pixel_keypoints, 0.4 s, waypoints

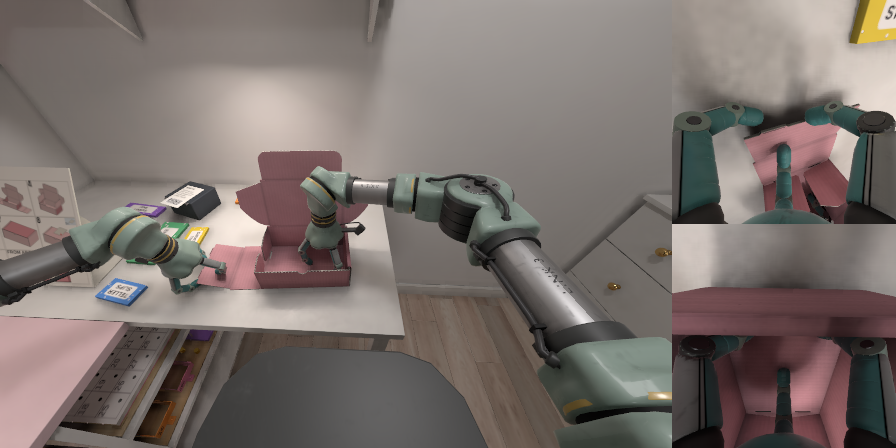R -30 103 639, 0 75 66, -45 59 -67, 72, tips 0 -44 147, 39 22 146, -38 21 146. L -345 130 614, 12 48 87, -47 -74 48, 50, tips 0 34 134, 28 -17 134, -28 -16 133. Base. Camera 519, 0 -75 -66

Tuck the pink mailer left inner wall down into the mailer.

R487510510496539512479576505t500500500i497502501m492505502 L345542516371554507381577520t500494498i501500499m499500501 B500500500
